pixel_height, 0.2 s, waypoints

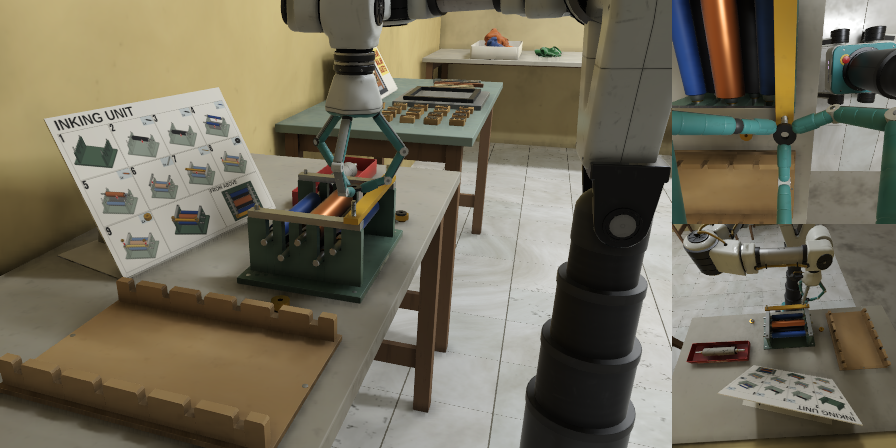R 26 307 855, 0 100 0, 66 0 -75, 19, tips 0 -15 167, 14 8 167, -14 8 167. Camera 457, 0 37 93, 100 0 0

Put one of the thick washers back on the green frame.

R353210140500500500485t500503498i496498498m503499498
